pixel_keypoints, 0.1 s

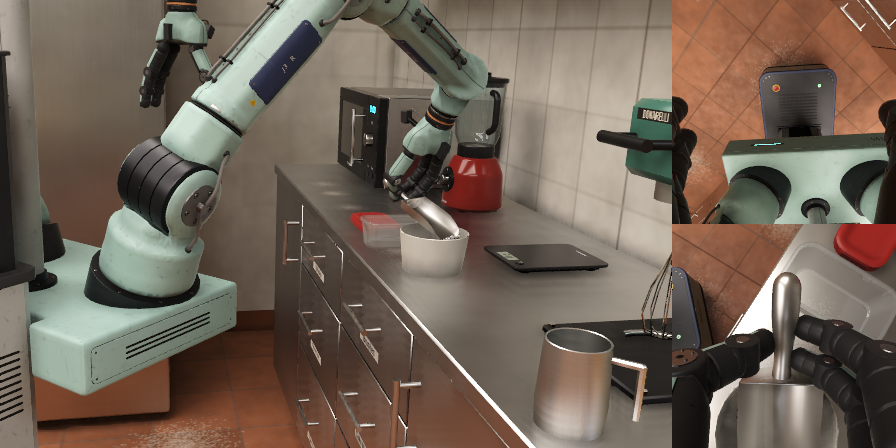R 140 -67 1550, -34 75 56, 75 -15 65, 11, tips 0 -18 176, 15 17 178, -15 15 178. L -313 -250 1510, -4 97 24, 85 16 -50, 152, tips 0 92 177, 15 -91 178, -15 -91 178. Camera 447, 4 -97 -24

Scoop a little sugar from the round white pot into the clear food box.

R577379515556455510564454505t500521491i500482493m500481491 L346226500379321500317311500
